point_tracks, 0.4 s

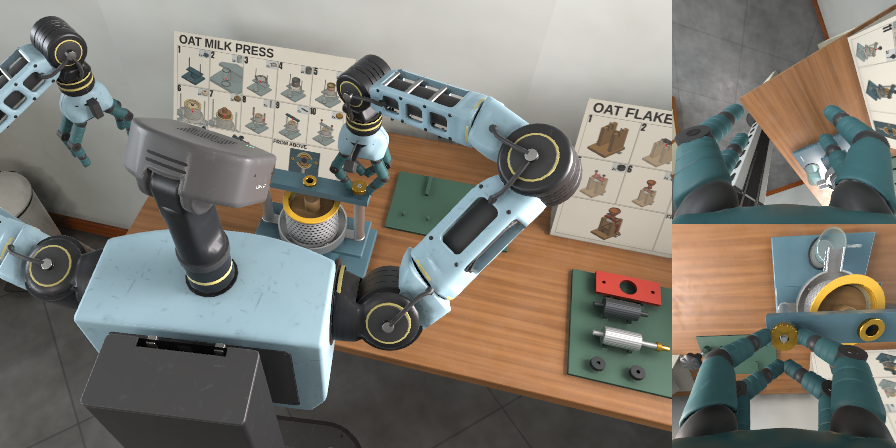R 48 -83 1108, 2 61 79, -96 -22 19, 22, tips 19 -19 130, 19 19 130, -19 6 126, -19 -6 126. L -441 -157 1146, 2 60 80, 71 -57 42, 84, tips 18 50 131, 19 -50 131, -19 -50 131, -19 50 131. Base. Camera 1083, -2 -60 -80
0: (362.6, 129.7, 1.013)
1: (372.4, 180.1, 1.104)
2: (350.3, 175.4, 1.112)
3: (0.019, -0.019, 0.130)
4: (0.019, 0.019, 0.130)
5: (-0.019, 0.006, 0.126)
6: (-0.019, -0.006, 0.126)
10: (80.0, 91.1, 1.050)
11: (125.6, 126.7, 1.167)
12: (78.0, 154.5, 1.124)
13: (0.018, 0.050, 0.131)
14: (0.019, -0.050, 0.131)
15: (-0.019, -0.050, 0.131)
16: (-0.019, 0.050, 0.131)
base: (0.000, 0.000, 0.000)

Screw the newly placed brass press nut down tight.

0: (354.1, 130.2, 1.012)
1: (367.3, 173.2, 1.113)
2: (341.0, 183.1, 1.100)
3: (0.019, -0.025, 0.131)
4: (0.019, 0.027, 0.131)
5: (-0.019, 0.015, 0.127)
6: (-0.019, -0.016, 0.128)
10: (80.0, 91.2, 1.050)
11: (125.6, 126.7, 1.167)
12: (78.0, 154.6, 1.124)
14: (0.019, -0.050, 0.132)
